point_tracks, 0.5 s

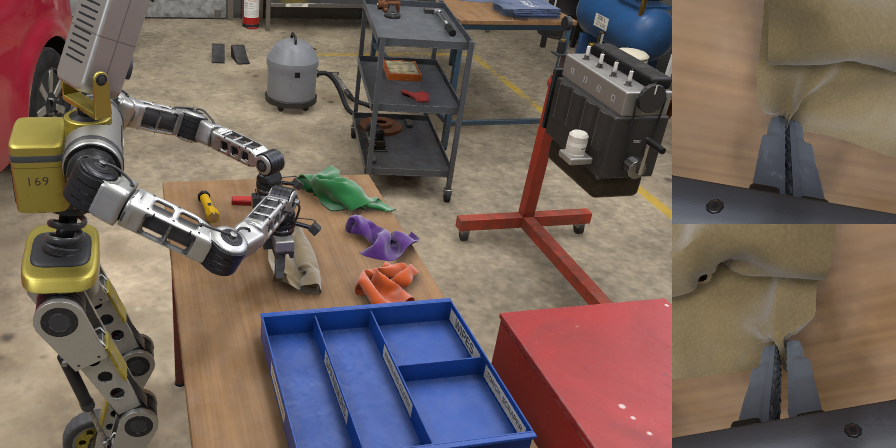R -144 121 1985, -7 87 49, 23 49 -84, 7. L -190 19 2161, -7 87 48, 23 48 -84, 2. Base. Camera 1130, 7 -87 -49
0: (280.1, 229.8, 1.926)
1: (277.5, 267.8, 1.997)
2: (279.3, 273.6, 1.974)
10: (267.8, 191.3, 2.103)
11: (267.0, 232.0, 2.152)
12: (265.8, 228.1, 2.170)
base: (0.000, 0.000, 0.000)

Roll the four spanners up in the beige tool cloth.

0: (300.8, 219.0, 1.924)
1: (297.4, 257.4, 1.994)
2: (299.4, 263.1, 1.971)
10: (285.4, 181.5, 2.102)
11: (284.1, 222.3, 2.151)
12: (282.9, 218.8, 2.168)
